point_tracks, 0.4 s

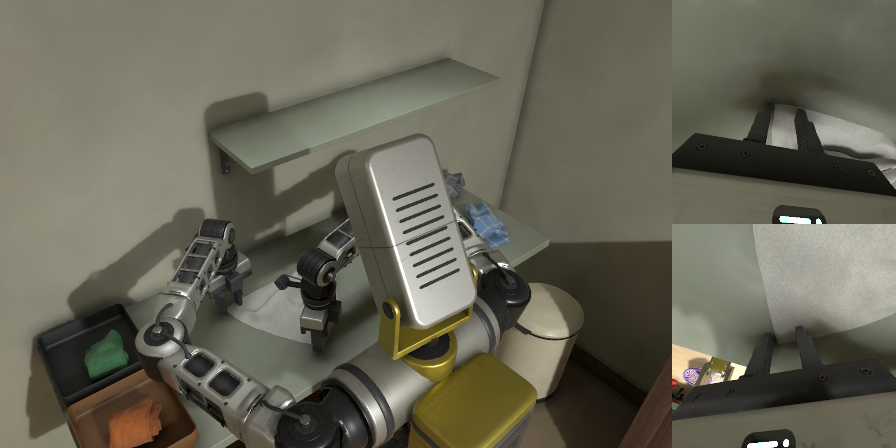R -34 247 1174, 1 79 62, 24 -60 76, 32. L -242 185 1255, 2 79 62, 70 -45 55, 32. Base. Camera 917, 0 -80 -60
0: (317.5, 298.7, 1.101)
1: (315.9, 347.4, 1.155)
2: (322.4, 328.8, 1.194)
10: (222.0, 265.0, 1.180)
11: (238.8, 297.6, 1.269)
12: (220.3, 309.8, 1.240)
base: (0.000, 0.000, 0.000)

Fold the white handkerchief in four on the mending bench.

0: (317.4, 299.5, 1.100)
1: (316.0, 347.8, 1.155)
2: (322.4, 329.1, 1.195)
10: (222.3, 266.4, 1.183)
11: (239.0, 298.9, 1.272)
12: (220.6, 311.0, 1.243)
